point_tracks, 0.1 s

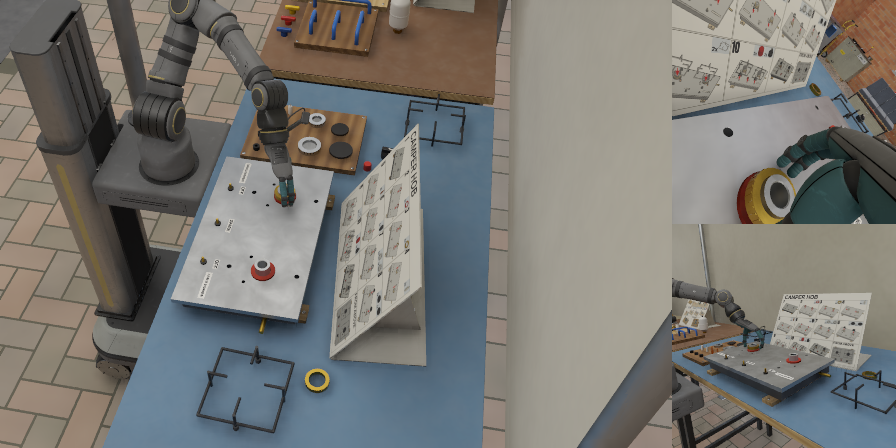R -115 -76 1600, -3 64 76, 19 75 -63, 61, tips 12 2 105, 20 76 105, 5 76 105. Base. Camera 1229, 3 -65 -76
0: (282.5, 151.0, 1.509)
1: (281.6, 176.5, 1.626)
2: (286.7, 202.7, 1.575)
3: (0.012, 0.002, 0.105)
4: (0.020, 0.076, 0.105)
5: (0.005, 0.076, 0.105)
base: (0.000, 0.000, 0.000)

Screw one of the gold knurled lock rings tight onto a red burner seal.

0: (282.6, 150.7, 1.509)
1: (273.7, 179.1, 1.621)
2: (295.1, 200.1, 1.580)
5: (0.005, 0.077, 0.105)
